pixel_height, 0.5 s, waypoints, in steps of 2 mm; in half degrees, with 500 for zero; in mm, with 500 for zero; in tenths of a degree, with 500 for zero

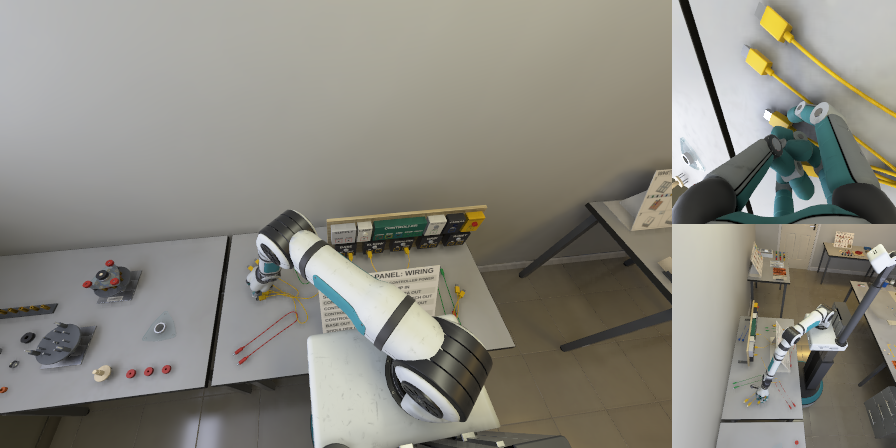R -336 1057 465, -43 89 17, 45 37 -81, 25, tips 0 32 89, 20 -7 147, -1 -9 125, -13 17 147, 17 5 104. Base. Camera 1875, 0 80 60, 100 0 0

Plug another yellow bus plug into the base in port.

R254276431501505500505t500497511i500500500m490493483r500500500l503501489 B500500500
